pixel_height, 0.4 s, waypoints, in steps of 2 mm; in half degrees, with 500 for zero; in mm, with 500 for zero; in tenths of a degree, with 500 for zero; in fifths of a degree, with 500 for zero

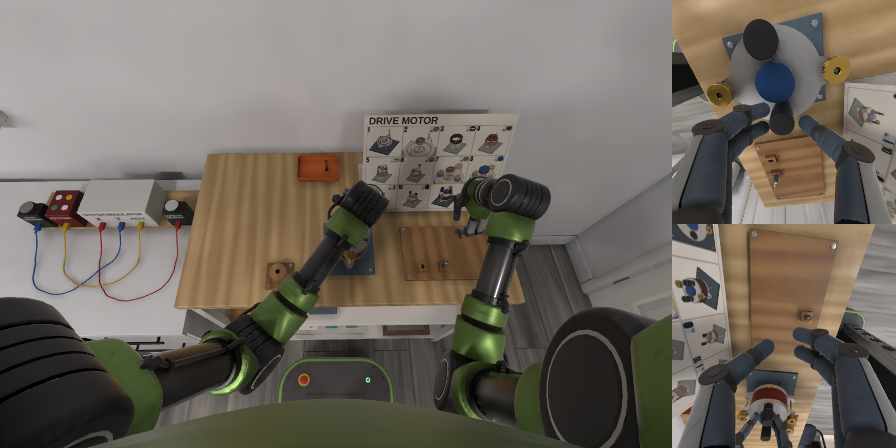R 312 714 380, 0 100 0, 22 0 -98, 20, tips 0 -19 145, 12 18 146, -12 18 147. L 75 762 393, 0 100 -1, 28 1 96, 32, tips 0 25 146, 12 -24 146, -12 -24 147. Base. Head 0 62. Camera 1755, 0 88 47, 100 0 0

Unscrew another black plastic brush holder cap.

R460222521500500500499t500500500i500500500m500501500 L363226497500503500500t500500500i500500500m500500500 B500500500
